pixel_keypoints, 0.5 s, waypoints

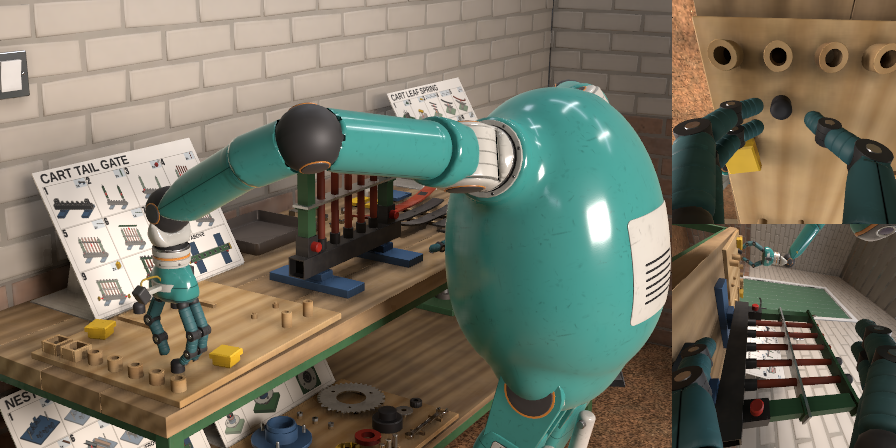R 235 -16 2076, -75 -3 -66, 28 -92 -28, 126, tips 0 -75 146, 12 74 147, -12 74 147. L -256 203 1564, 0 96 28, -81 -16 56, 38, tips 0 28 146, 12 -27 146, -12 -27 147. Base. Camera 1523, -1 -96 -28

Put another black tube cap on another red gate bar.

R645490500t500500500i500500500m500500500 L340595503332693502356705504t500500500i500501500m500500500
